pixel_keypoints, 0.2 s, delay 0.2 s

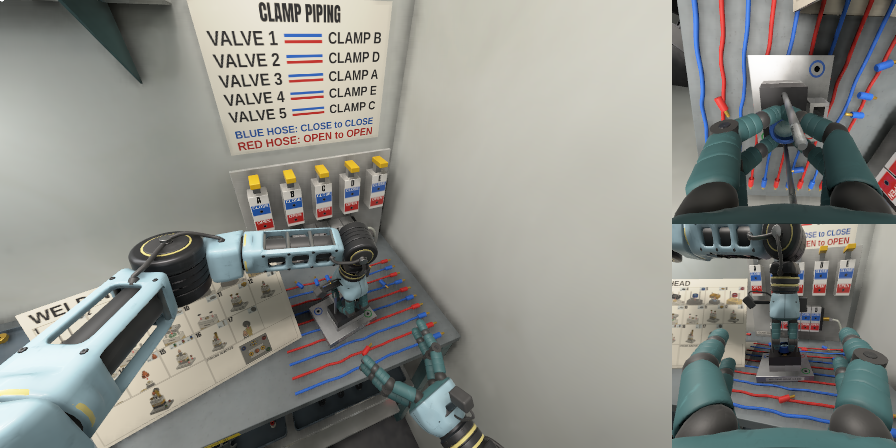R 112 234 447, -51 -59 63, 86 -32 40, 112, tips 19 -66 131, 19 66 131, -19 66 131, -19 -66 131. L 26 202 605, -7 74 67, -51 -60 61, 0, tips 20 2 127, 19 -8 127, -19 -13 129, -19 17 130. Base. Camera 1474, 0 -78 -62

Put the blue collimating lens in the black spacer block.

R608786500t500500500i500500500m500500500r500500500 L515575504507612502511622502t498499500i500506497m500511495r500485494 B500500500
